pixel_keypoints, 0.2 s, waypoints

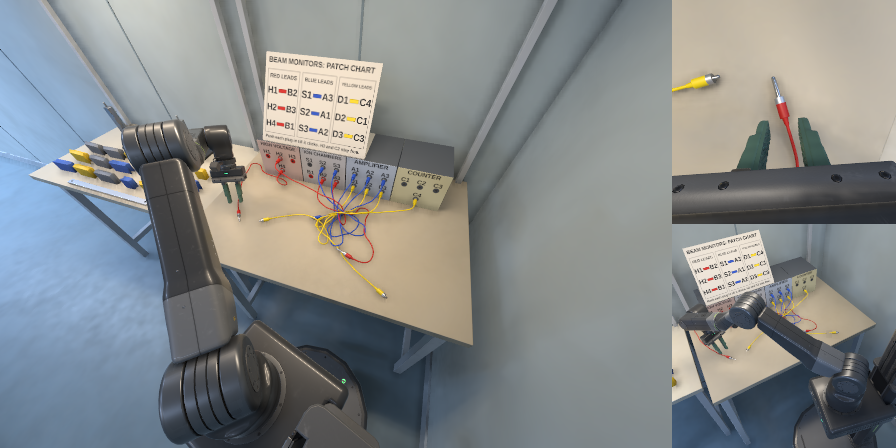R -383 -94 892, 5 89 45, -99 9 -8, 30. Base. Head -57 50. Camera 1532, 0 -64 -77

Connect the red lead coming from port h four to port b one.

R391416500
